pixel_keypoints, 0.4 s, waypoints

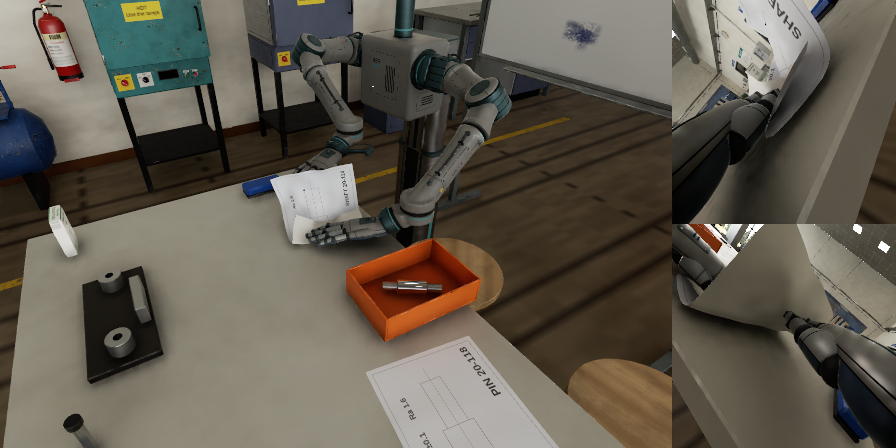R -48 -80 1132, -23 93 28, -53 12 -84, 26, tips 55 104 75, 27 140 92, 4 150 97, -18 142 92, -39 120 81. L 22 76 1013, -35 83 44, 94 33 11, 25, tips 50 -105 74, 27 -140 92, 5 -151 96, -17 -142 92, -40 -120 81. Camera 1492, -2 -81 -59

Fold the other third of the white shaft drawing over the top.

R491395500487457500477458500t501500499i500500500m500500500r500499500l500500500 L525486502515550501501542502t500501502i501502503m500500500r500500500l500501500
